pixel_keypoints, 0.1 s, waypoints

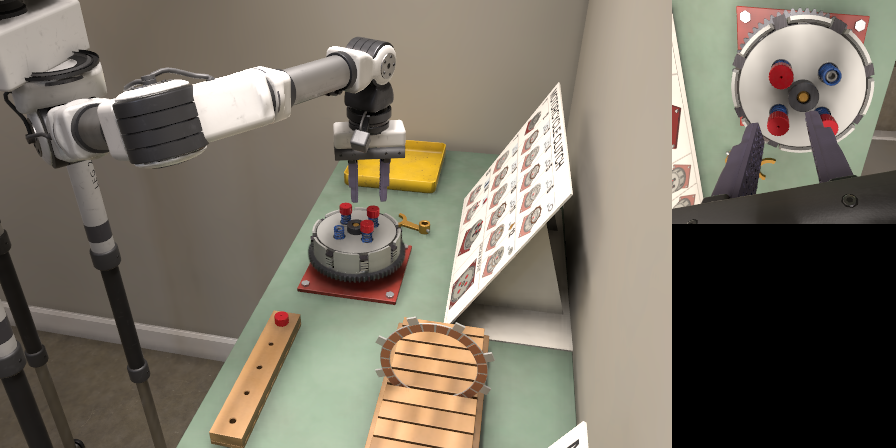R 55 -51 1091, 2 85 52, -100 4 -2, 36. Base. Camera 685, -3 -85 -53

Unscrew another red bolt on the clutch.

R536372520552470516520467524 B500500500
